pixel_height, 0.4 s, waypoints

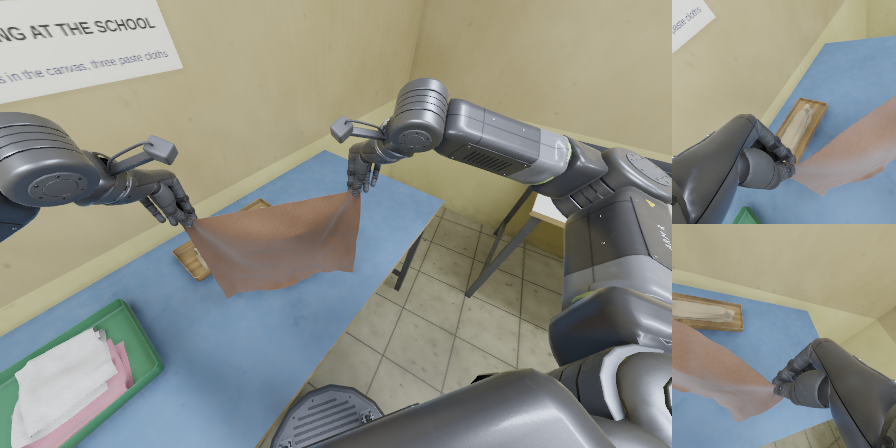R 43 316 408, -13 99 -3, -27 0 96, 0, tips 15 44 125, 22 52 126, 4 49 126, -13 47 122, -28 49 109. L -290 317 319, 14 99 4, 27 0 -96, 0, tips 14 -39 125, 22 -50 126, 3 -47 126, -13 -47 121, -28 -49 109. Base. Camera 674, 0 72 69, 100 0 0

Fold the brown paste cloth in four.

R354188358500500500501t501518493i498488496m501495497r500500500l500500500 L187216356500500500501t502483494i498510496m501503498r500499500l500500500 B495555433
